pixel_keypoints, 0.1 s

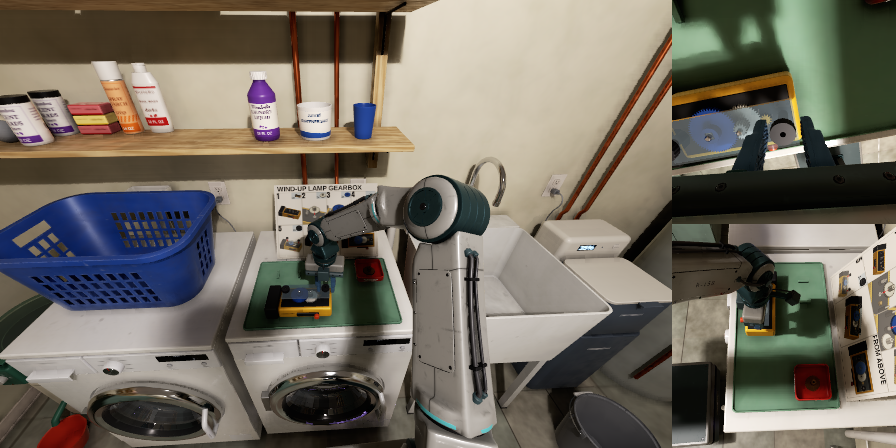R -32 201 798, 0 82 57, 100 5 -7, 33. Base. Camera 715, 0 -82 -57

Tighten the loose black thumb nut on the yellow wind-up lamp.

R488551500 B500500500
